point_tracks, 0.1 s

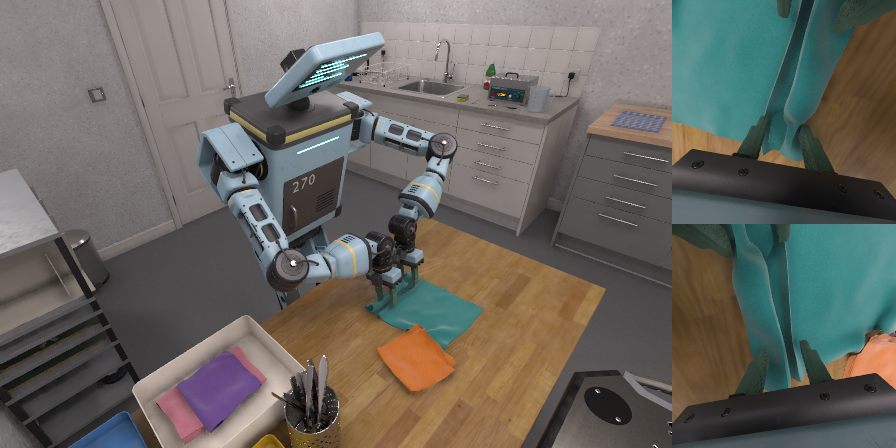R 168 246 1206, 18 89 42, 70 18 -69, 44. L 254 193 1281, 18 89 42, -70 -19 69, 44. Base. Camera 1651, -4 -84 -54
0: (381.4, 267.1, 1.156)
1: (378.4, 294.5, 1.228)
2: (393.8, 300.8, 1.184)
10: (404.2, 248.7, 1.230)
11: (400.0, 275.5, 1.303)
12: (415.4, 280.9, 1.258)
base: (0.000, 0.000, 0.000)

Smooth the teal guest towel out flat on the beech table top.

0: (378.5, 265.8, 1.163)
1: (375.7, 293.1, 1.235)
2: (390.9, 299.3, 1.191)
10: (401.0, 247.1, 1.239)
11: (396.9, 273.8, 1.312)
12: (412.1, 279.0, 1.267)
